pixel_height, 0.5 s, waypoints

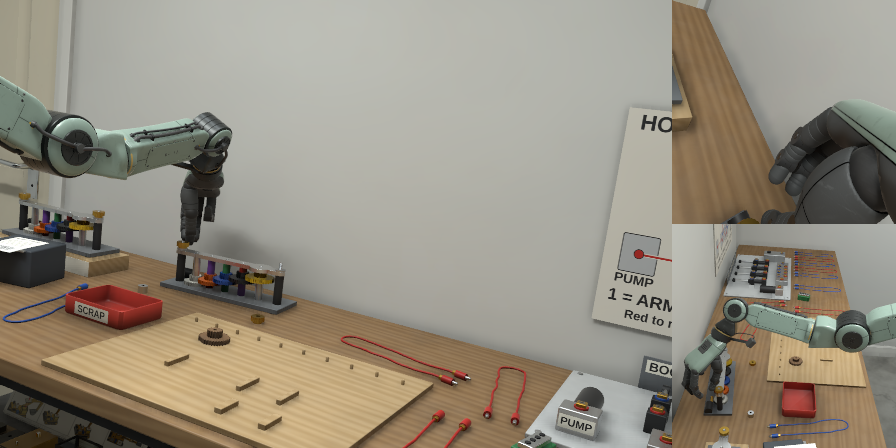R -279 334 1618, 0 100 0, -17 0 98, 25, tips 20 37 148, 31 80 150, 8 81 150, -14 49 79. Base. Camera 439, 2 17 99, 99 -12 0

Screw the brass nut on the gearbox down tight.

R183238102500497501510t498491501i500499500m500500500r500500500 B500500500
